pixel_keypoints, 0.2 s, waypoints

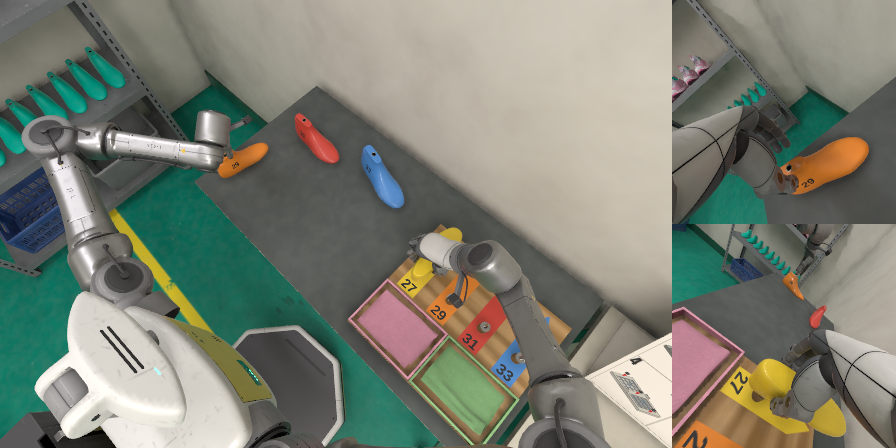R 224 99 893, 11 38 92, -71 -62 34, 37, tips 14 23 134, 25 75 135, 6 77 135, -11 78 132. L -335 -229 1081, 7 41 91, 63 69 -35, 43, tips 14 -21 134, 25 -80 136, 6 -81 135, -11 -81 131. Base. Camera 978, -7 -40 -91

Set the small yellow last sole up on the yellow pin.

R595535500595566503581550497t500505499i499498500m500499500r500498499 L375348506394395507386379504t500499500i500500500m500500500r500500500 B500500500
